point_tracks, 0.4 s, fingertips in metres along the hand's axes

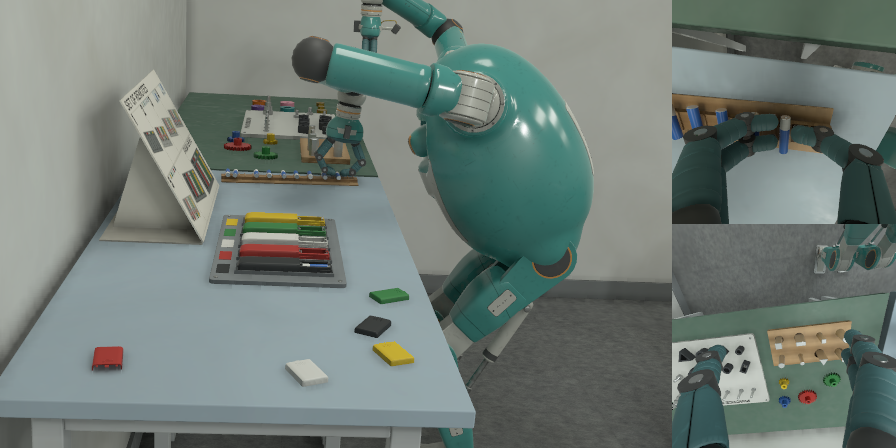R 88 -431 2495, -6 95 29, -2 29 -96, 126, tips 0 -75 146, 12 74 147, -12 74 147. L 2 -118 2185, -18 95 27, 98 13 17, 12, tips 0 15 130, 12 -14 131, -12 -14 130. Base. Camera 537, 6 -96 -29
0: (369.6, 24.8, 2.460)
1: (366.1, 65.4, 2.565)
2: (367.0, 72.0, 2.425)
3 thumb: (0.000, -0.075, 0.146)
4 index: (0.012, 0.074, 0.147)
5 middle: (-0.012, 0.074, 0.147)
10: (344.6, 126.9, 2.152)
11: (342.3, 175.7, 2.187)
12: (329.4, 173.8, 2.182)
13 thumb: (0.000, 0.015, 0.130)
14 index: (0.012, -0.014, 0.131)
15 middle: (-0.012, -0.014, 0.130)
base: (0.000, 0.000, 0.000)

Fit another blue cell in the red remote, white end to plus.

10: (344.6, 127.0, 2.152)
11: (340.1, 175.5, 2.187)
12: (331.6, 174.2, 2.183)
13 thumb: (0.000, 0.010, 0.130)
14 index: (0.012, -0.008, 0.131)
15 middle: (-0.012, -0.010, 0.131)
